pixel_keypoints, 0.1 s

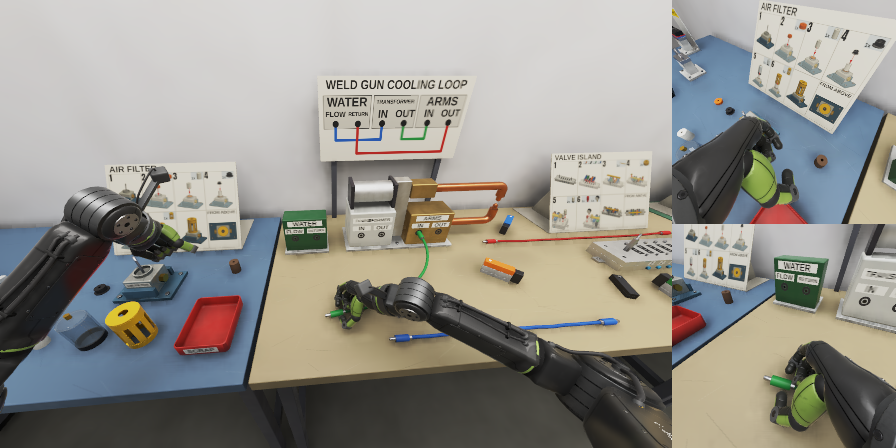R 5 229 571, -55 76 34, -23 -53 81, 16, tips 17 25 106, 17 69 107, 6 44 74, -10 40 66, -22 39 59. L -360 61 548, 39 51 77, 87 9 -49, 19, tips 17 -23 107, 17 -70 107, 6 -43 74, -10 -40 66, -21 -39 59. Base. Head -4 34. Camera 518, 0 -83 -56

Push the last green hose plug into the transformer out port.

R529590512503644519500630507t500499500i500500501m500500501l500500500 L301498499359537496348534503t500500499i500500500m500500499r500500500l500500500 B500500500 E500500
